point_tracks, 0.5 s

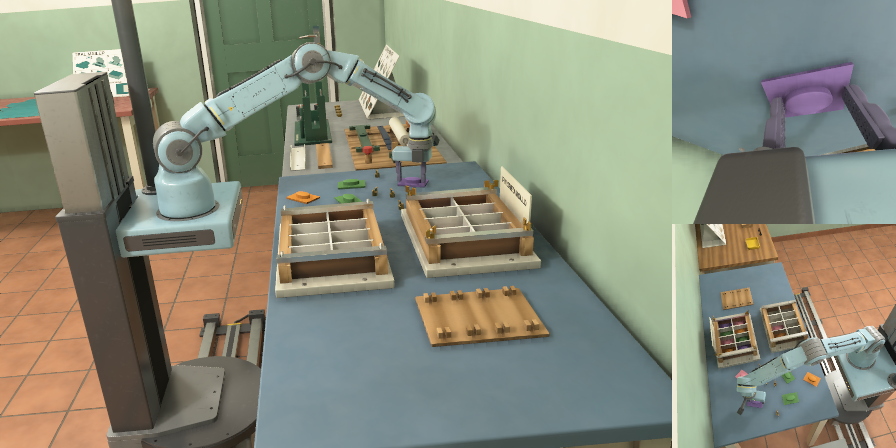R 244 -133 1768, 7 92 39, -94 -7 34, 58. Base. Camera 603, -7 -92 -39
0: (419.3, 135.8, 1.721)
1: (433.8, 177.2, 1.755)
2: (406.8, 176.1, 1.781)
base: (0.000, 0.000, 0.000)

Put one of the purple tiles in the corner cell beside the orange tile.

0: (419.5, 135.9, 1.721)
1: (425.0, 176.9, 1.764)
2: (415.8, 176.5, 1.773)
